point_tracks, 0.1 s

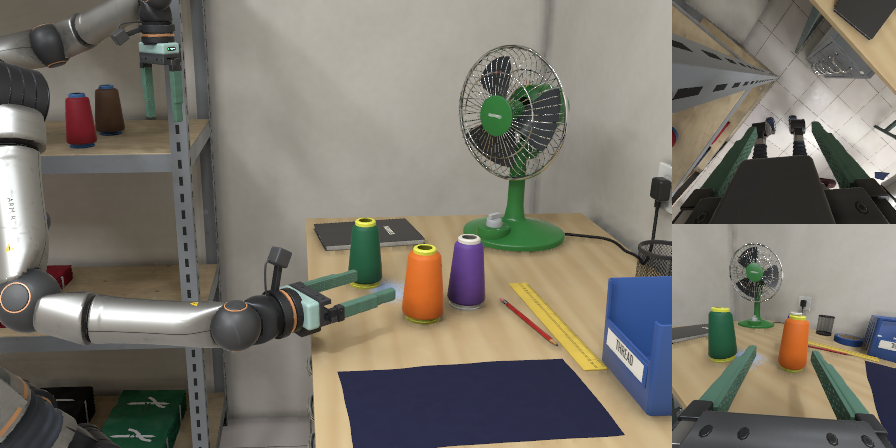R 49 94 1102, 80 -19 56, 60 24 -77, 80. L -343 -221 1443, 0 95 30, 74 20 -64, 80. Camera 495, 0 -95 -30
0: (301.6, 304.9, 1.035)
1: (346.9, 275.1, 1.141)
2: (388.3, 295.4, 1.064)
10: (158.1, 50.8, 1.407)
11: (178.1, 115.1, 1.412)
12: (148.4, 109.9, 1.475)

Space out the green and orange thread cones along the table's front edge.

0: (312.5, 305.8, 1.034)
1: (360.0, 276.7, 1.137)
2: (400.1, 297.8, 1.058)
10: (158.2, 50.8, 1.407)
11: (178.1, 115.1, 1.412)
12: (148.4, 110.0, 1.475)
